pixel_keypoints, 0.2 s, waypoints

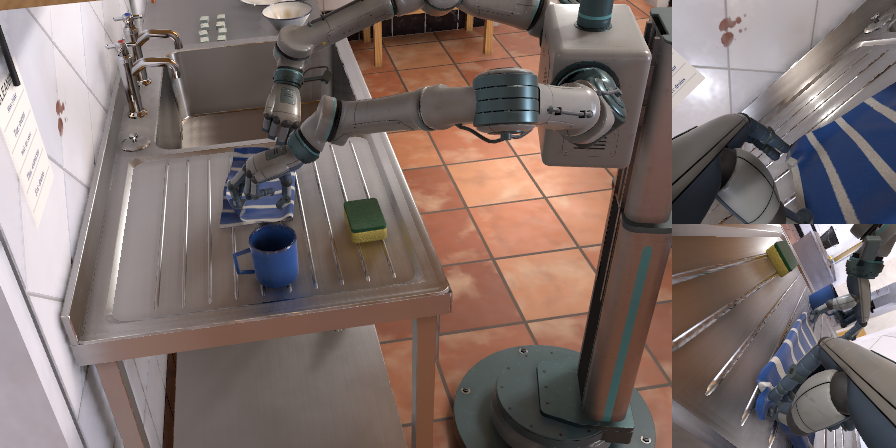R -118 -162 1607, -28 82 50, 11 54 -83, 0, tips 13 40 123, 24 49 119, 5 51 125, -8 28 64, -17 31 56. L -146 -43 1407, -19 81 55, 97 8 21, 66, tips 15 -7 122, 24 -88 123, 6 -88 123, -8 -32 78, -18 -32 70. Camera 1720, -5 -81 -59

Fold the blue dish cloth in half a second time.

R459312500t503521491i498495498m500488494r500500499l501500501 L429374495439460494404454498t500490500i500514500m500512500r500500500l500500500
